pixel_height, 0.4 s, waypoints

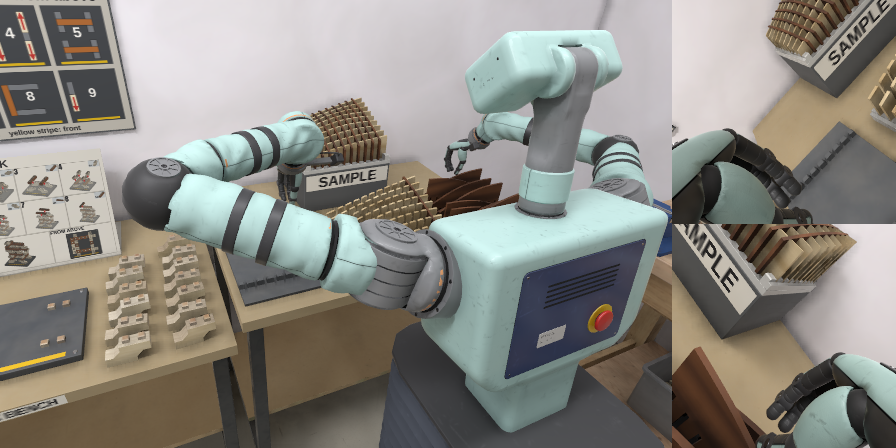R 380 516 1189, -2 100 3, -57 -4 82, 12, tips 12 26 105, 18 51 105, 3 51 105. L -82 437 814, 0 100 1, 40 1 -92, 12, tips 13 -27 105, 18 -51 105, 3 -52 105. Base. Camera 658, 2 52 85, 100 -4 0

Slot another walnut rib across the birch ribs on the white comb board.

R457168132501528500500t500500500i500500500m500500500 L289198221500500500501t500500500m500500500 B500500500
